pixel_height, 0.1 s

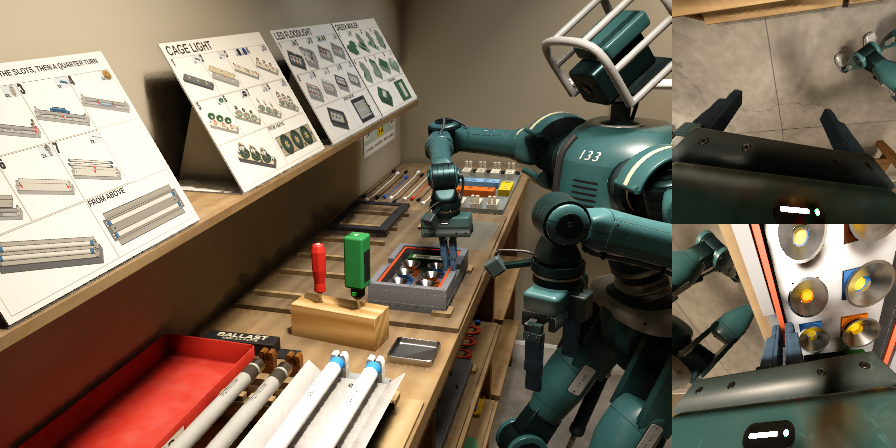R 248 600 1651, 8 100 -3, -94 9 32, 6. L 286 492 945, 1 100 0, 62 0 78, 110. Base. Camera 675, -1 29 96, 100 2 0

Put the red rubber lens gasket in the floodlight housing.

R449264075500500500514 L547357187 B500500500
